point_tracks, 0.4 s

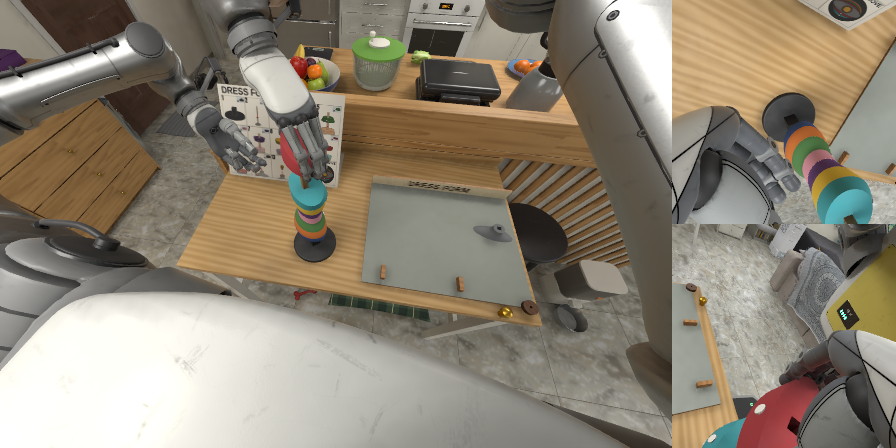R -60 -135 408, 2 51 86, 56 71 -43, 104, tips 8 -15 130, 25 104 136, 7 114 134, -10 110 132. L -179 -147 503, 78 58 -23, 6 -43 -90, 27, tips 14 -24 135, 25 -68 137, 7 -66 137, -11 -43 72. Base. Camera 656, 0 -51 -86
0: (289.6, 77.8, 0.304)
1: (286.3, 130.1, 0.434)
2: (320.2, 169.0, 0.381)
3: (0.008, -0.015, 0.130)
4: (0.025, 0.104, 0.136)
5: (0.007, 0.114, 0.134)
6: (-0.010, 0.110, 0.132)
10: (219.5, 131.1, 0.531)
11: (252.1, 149.6, 0.482)
12: (257.6, 164.2, 0.524)
13: (0.014, -0.024, 0.135)
14: (0.025, -0.068, 0.137)
15: (0.007, -0.066, 0.137)
16: (-0.011, -0.043, 0.072)
base: (0.000, 0.000, 0.000)

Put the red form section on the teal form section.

0: (291.5, 90.1, 0.319)
1: (289.0, 138.5, 0.446)
2: (319.0, 173.7, 0.398)
3: (0.004, -0.008, 0.131)
4: (0.023, 0.100, 0.136)
5: (0.008, 0.102, 0.135)
6: (-0.009, 0.109, 0.132)
10: (219.5, 131.1, 0.531)
11: (252.1, 149.6, 0.482)
12: (257.7, 164.3, 0.524)
14: (0.025, -0.067, 0.137)
15: (0.006, -0.066, 0.137)
